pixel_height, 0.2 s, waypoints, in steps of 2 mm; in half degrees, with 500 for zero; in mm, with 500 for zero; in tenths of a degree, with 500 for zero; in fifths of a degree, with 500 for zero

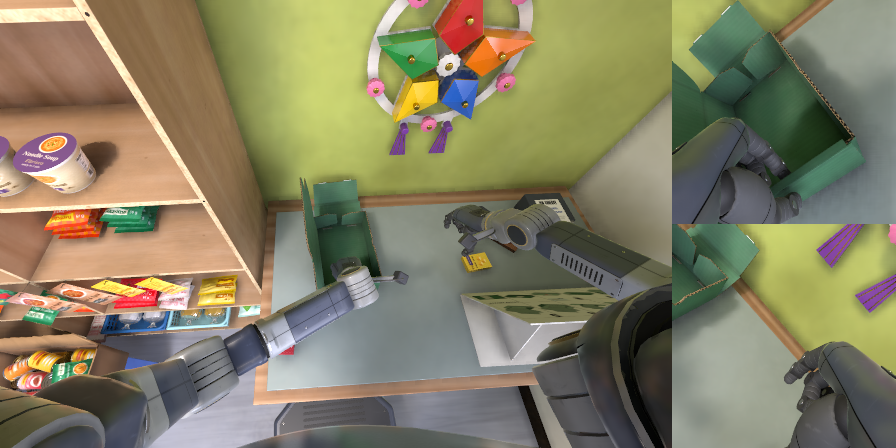R 311 668 384, 3 100 -2, -31 3 95, 49, tips 15 3 124, 15 90 125, 6 43 75, -10 40 66, -21 39 59. L 45 776 300, 2 99 -11, 14 -12 -98, 2, tips 15 -34 124, 16 -60 125, 7 -43 74, -10 -40 66, -22 -39 60. Base. Head -6 57. Camera 1688, 0 84 54, 100 0 0

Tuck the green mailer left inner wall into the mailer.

R455237510500500500499t500500500i500500500m500499500r500500500l500500500 L352283456500500500498t500496500i500498500m500500500r500500500l501500500 B500500500
